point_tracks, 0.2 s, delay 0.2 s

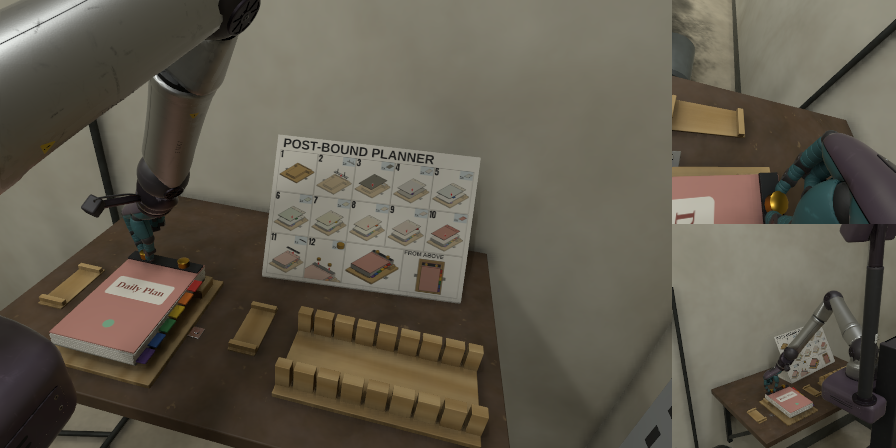R -372 51 827, -8 84 53, -68 -43 59, 8, tips 14 29 124, 16 59 125, 7 45 63, -10 43 56, -22 41 51. Base. Camera 592, 7 -84 -53
0: (133.1, 195.3, 0.763)
1: (146.9, 252.9, 0.819)
2: (140.7, 246.0, 0.835)
3: (0.014, 0.029, 0.124)
4: (0.016, 0.059, 0.125)
5: (0.007, 0.045, 0.063)
6: (-0.010, 0.043, 0.056)
7: (-0.022, 0.041, 0.051)
base: (0.000, 0.000, 0.000)

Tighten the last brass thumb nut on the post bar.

0: (132.4, 195.5, 0.760)
1: (140.2, 252.4, 0.816)
2: (147.0, 246.8, 0.832)
3: (0.018, 0.047, 0.118)
4: (0.018, 0.046, 0.120)
6: (-0.011, 0.044, 0.055)
7: (-0.021, 0.041, 0.051)
